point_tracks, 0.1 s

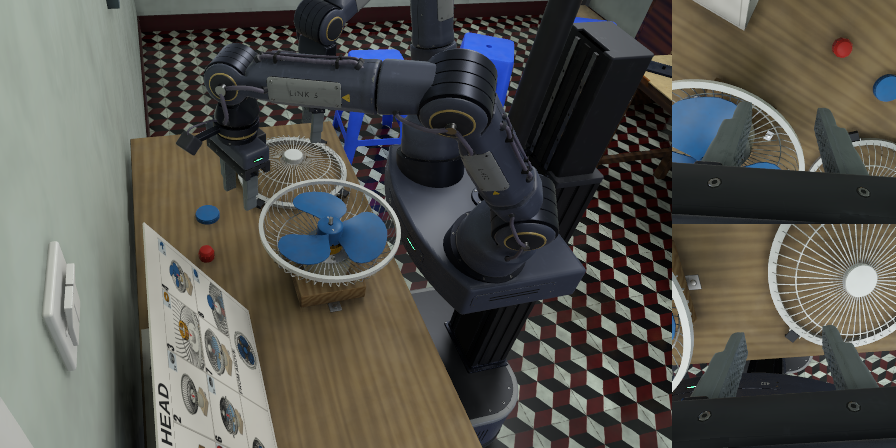R -50 -198 1155, -9 72 69, -27 -69 67, 59. L -163 -53 958, -8 71 70, -65 -57 50, 50. Base. Camera 1678, 9 -71 -70
0: (314.3, 72.8, 1.072)
1: (315.2, 137.3, 1.128)
2: (305.7, 115.0, 1.181)
10: (235.8, 133.1, 0.875)
11: (227.2, 180.6, 0.976)
12: (250.6, 202.8, 0.941)
base: (0.000, 0.000, 0.000)

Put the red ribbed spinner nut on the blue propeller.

0: (310.6, 64.5, 1.102)
1: (311.8, 127.6, 1.158)
2: (302.7, 106.3, 1.212)
10: (216.9, 132.8, 0.905)
11: (209.3, 179.5, 1.005)
12: (233.4, 200.0, 0.972)
